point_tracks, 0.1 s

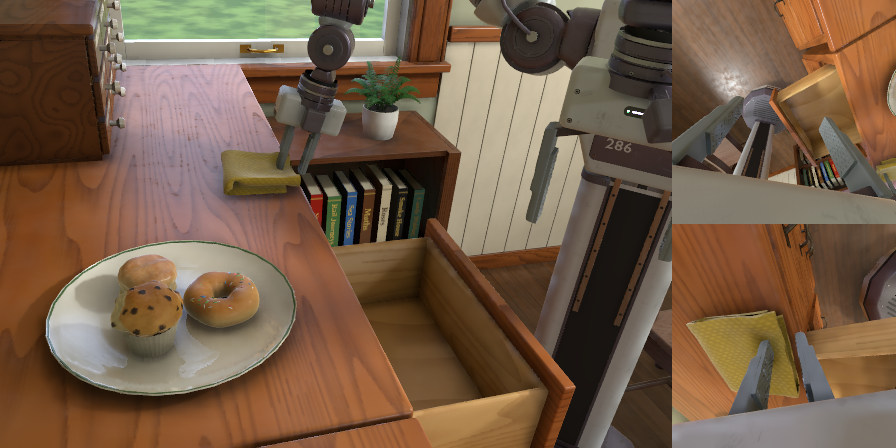R -81 -94 1053, -33 84 43, 92 18 34, 29. L 239 0 542, -6 86 51, -87 -29 39, 104. Camera 1369, 6 -86 -51
0: (310.1, 106.3, 1.002)
1: (275.5, 166.4, 1.045)
2: (302.1, 172.4, 1.062)
10: (641.9, 95.0, 0.481)
11: (530.5, 204.2, 0.566)
12: (674.2, 244.4, 0.518)

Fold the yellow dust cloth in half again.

0: (309.9, 107.1, 1.003)
1: (275.4, 167.2, 1.046)
2: (302.1, 173.1, 1.063)
10: (641.8, 94.9, 0.481)
11: (530.5, 204.1, 0.566)
12: (674.2, 244.3, 0.518)
